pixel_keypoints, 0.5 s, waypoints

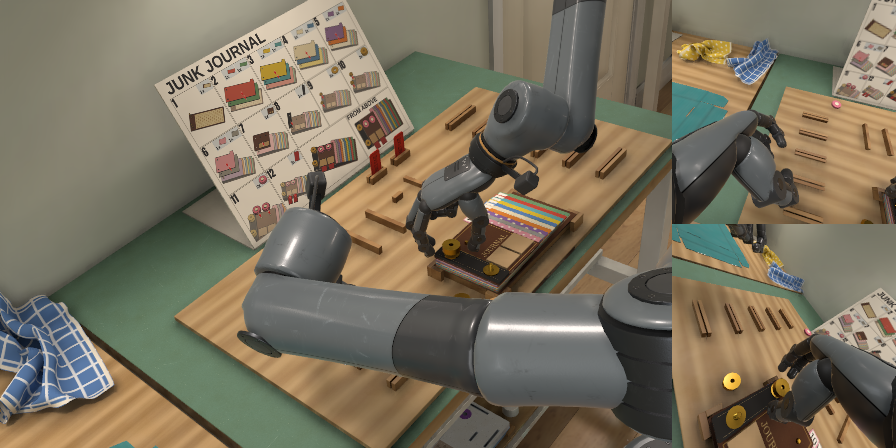R 161 27 1093, 14 78 61, -98 2 20, 44, tips 17 16 123, 26 77 125, 6 77 125, -13 40 67. L -16 97 930, 53 27 80, 84 -30 -45, 18, tips 17 -22 107, 26 -70 109, 6 -44 75, -13 -40 67. Base. Camera 1581, -14 -78 -61

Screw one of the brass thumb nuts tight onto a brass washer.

R610424500632510519598546480t501500500i500500500m500500500r500500499 L426587500501612499472625501t500500500i500500500m500500499r500500500 B500500500
